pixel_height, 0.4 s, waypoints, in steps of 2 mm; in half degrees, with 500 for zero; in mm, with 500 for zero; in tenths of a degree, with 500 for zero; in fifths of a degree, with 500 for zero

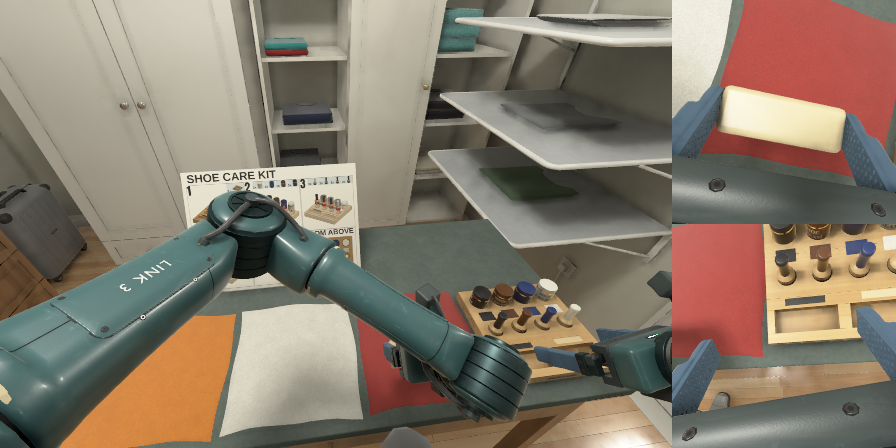R 368 420 237, -15 79 59, 97 0 25, 110. L 137 466 261, -7 80 60, 99 0 12, 91. Base. Head 12 38. Camera 1435, 0 62 79, 100 0 0

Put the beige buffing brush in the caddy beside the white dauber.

R576344507 L416345484500500500494 B523435500
